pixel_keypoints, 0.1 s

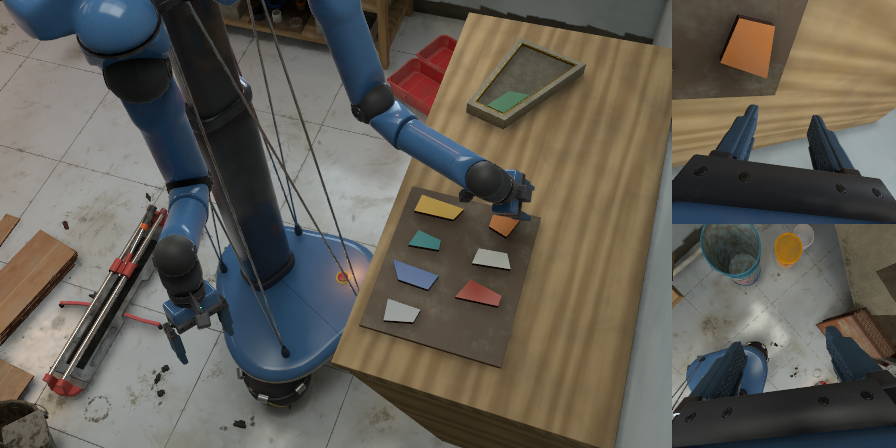R -257 231 1450, 13 78 61, -78 46 -42, 94. L 431 -49 1689, 57 18 80, 15 -98 12, 59. Base. Camera 1511, -8 -55 -83

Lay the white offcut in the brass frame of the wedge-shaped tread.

R354608500 L654463499681463496678513490 B500500500
